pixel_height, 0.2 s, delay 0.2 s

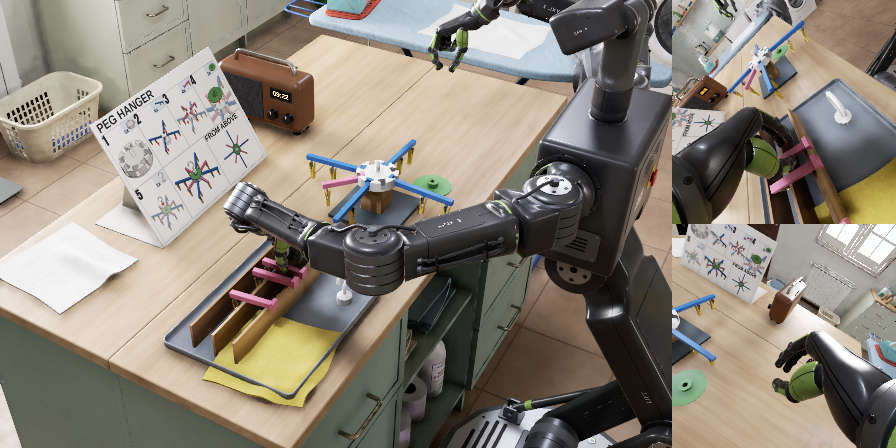R 264 941 1892, -13 97 -22, -92 -3 39, 15, tips 15 31 125, 24 62 125, 6 62 125, -10 41 66, -21 39 59. L -90 1071 1312, 0 100 1, -49 1 -87, 19, tips 15 -29 125, 24 -64 125, 6 -64 125, -10 -40 66, -21 -39 59. Base. Camera 1162, 0 60 80, 100 0 0

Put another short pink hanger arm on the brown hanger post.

R445064221500500500501t500500500i500500500m500500500r500500500l500500500 L289264080500500500499t500500500i500501500m499500500r500500500l500500500 B500500500
